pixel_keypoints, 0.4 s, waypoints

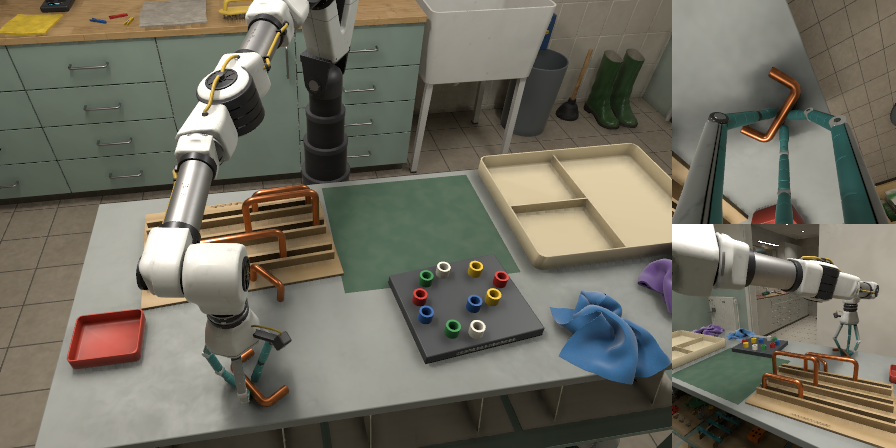R -157 276 872, -1 72 69, -74 46 -49, 20, tips 0 -20 199, 10 7 200, -15 9 200. Base. Camera 814, 1 -73 -69

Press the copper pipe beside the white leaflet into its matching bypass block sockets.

R399675497416725496399743499t500500500i494496500m500500500
